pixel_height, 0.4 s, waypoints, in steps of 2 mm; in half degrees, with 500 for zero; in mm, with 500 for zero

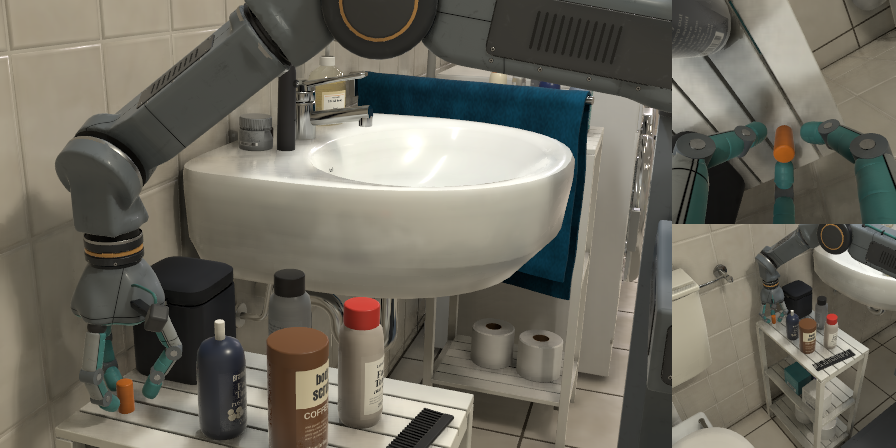R -228 437 789, 0 100 0, -99 0 -16, 34, tips 0 -26 147, 22 12 146, -22 13 147. Camera 1125, 0 30 95, 100 -1 0

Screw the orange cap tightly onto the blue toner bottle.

R124388343500500500490t500506500i496498500m504497500
